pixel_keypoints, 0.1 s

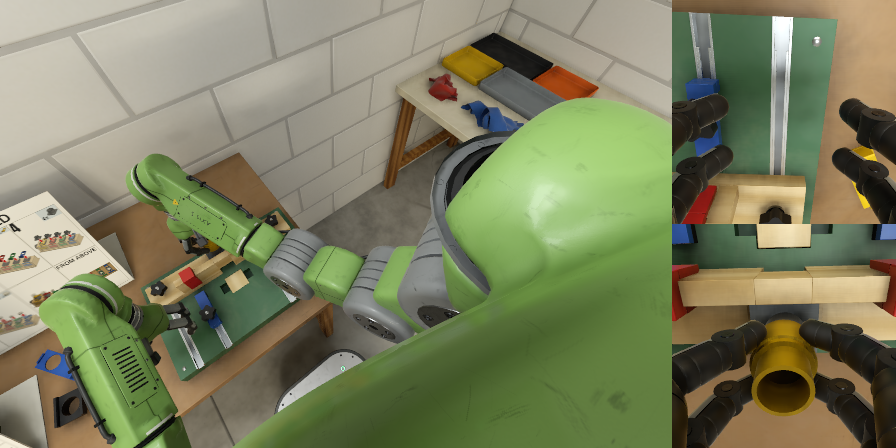R -327 44 758, 1 50 87, -79 53 -30, 19, tips 19 -18 146, 18 17 146, -18 18 146, -18 -18 146. L -370 248 649, 0 51 86, -79 53 -31, 67, tips 18 41 146, 18 -42 147, -18 -42 146, -18 41 146. Base. Camera 817, 0 -50 -86

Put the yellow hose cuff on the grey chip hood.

R355490506378522502370529508t500509497i503487495m503486495r503514495 L301649500312686499352646502t500500500i500500500m500500500r500500500 B500500500
